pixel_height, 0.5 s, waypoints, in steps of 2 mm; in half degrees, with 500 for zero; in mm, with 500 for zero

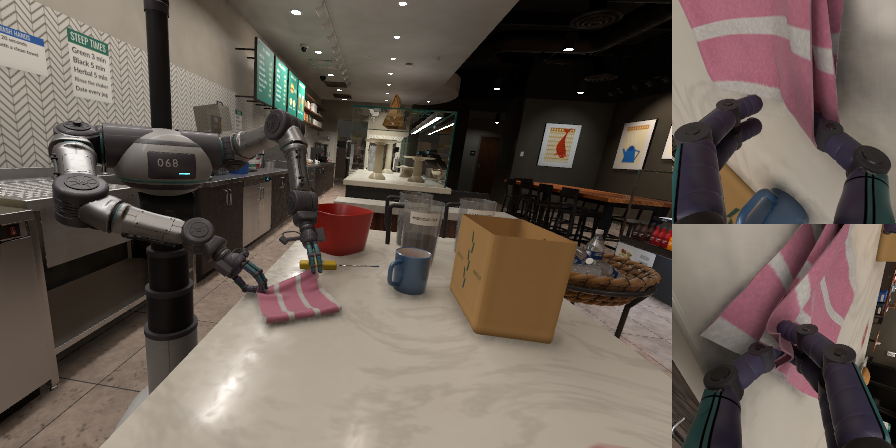R -135 288 603, 82 56 -13, 55 -83 -9, 0, tips 0 -4 97, 8 1 97, -8 1 98. L -26 263 658, 28 80 -53, -12 58 81, 23, tips 0 17 96, 8 -17 97, -8 -17 97. Camera 1176, 2 22 97, 100 -8 0

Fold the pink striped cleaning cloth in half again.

R260287444500500500500t500518489i500486492m500483490 L314277450539491496502t500501500i500500500m500500500
